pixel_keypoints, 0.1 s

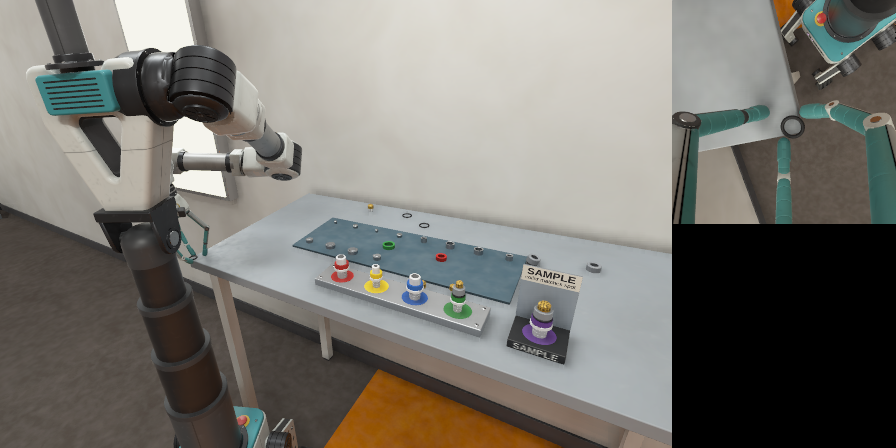R -435 97 1175, 24 86 45, -95 30 -7, 38, tips 0 -25 199, 23 13 199, -22 13 199. Base. Camera 561, -8 -90 -42

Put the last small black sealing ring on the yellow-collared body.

R344495501368542500353548501t500504500i496498500m504498500 B500500500
